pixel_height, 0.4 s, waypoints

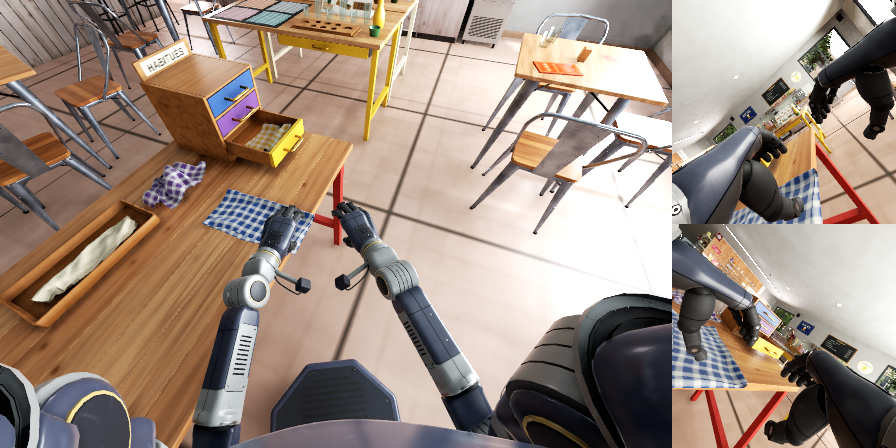R 15 567 396, -28 77 58, -33 -64 69, 64, tips 15 7 124, 21 87 126, 4 87 125, -13 87 122, -27 89 109. L -107 565 385, 16 77 62, -19 64 -74, 65, tips 15 -7 124, 21 -86 126, 4 -87 126, -13 -88 122, -28 -89 109. Base. Head -6 54. Camera 662, 0 81 58, 100 0 0

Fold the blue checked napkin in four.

R340226095500500500501t500500500i499500500m500499500r500500500l500500500 L295229097500500500501t500500500i500500500m500500500r500500500l500500500 B502476527
